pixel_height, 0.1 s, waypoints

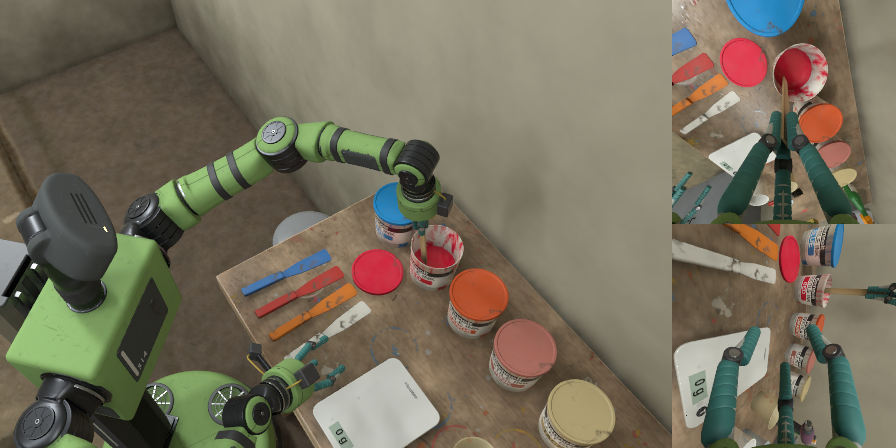R -39 1139 480, 54 53 66, -10 -74 67, 61. L 158 1050 728, 13 99 9, 82 -16 55, 7. Camera 1295, -1 82 57, 100 2 0

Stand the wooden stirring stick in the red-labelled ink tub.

R324357156500500500500 L417245169497500503493
